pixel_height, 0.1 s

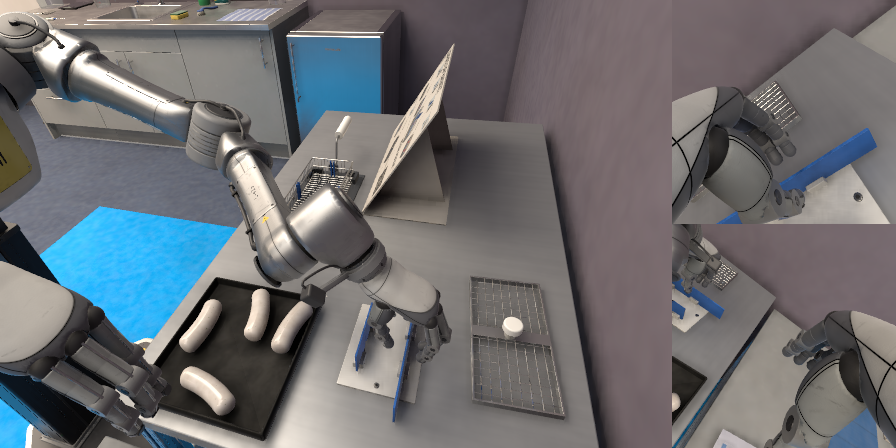R -242 325 195, 0 100 0, 96 0 -29, 104, tips 9 -10 133, 25 112 135, 7 113 135, -11 113 131. L 67 520 345, 0 100 0, -95 0 30, 34, tips 14 -25 134, 25 -75 136, 7 -76 135, -10 -44 72. Base. Camera 583, -4 63 77, 100 7 0

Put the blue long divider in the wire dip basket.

R095376258500500500500 L403351045500500500499t500500500m500501500r499500500 B500500500
